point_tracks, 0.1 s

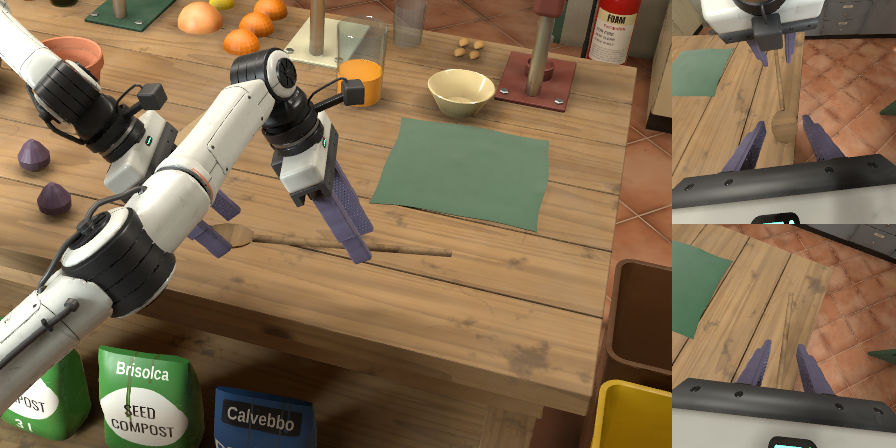R 32 19 1221, 44 72 53, -7 62 -78, 46. L -146 5 1226, 66 62 43, -7 62 -79, 66. Camera 886, 4 -78 -62
0: (317.3, 168.1, 1.158)
1: (360.7, 222.4, 1.247)
2: (358.4, 254.4, 1.195)
10: (153.9, 167.0, 1.174)
11: (217.1, 247.8, 1.192)
12: (227.9, 206.5, 1.260)

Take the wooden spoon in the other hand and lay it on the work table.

0: (317.5, 167.2, 1.157)
1: (360.7, 224.0, 1.242)
2: (358.6, 251.3, 1.198)
10: (153.6, 167.1, 1.175)
11: (215.5, 253.2, 1.183)
12: (229.2, 202.0, 1.268)
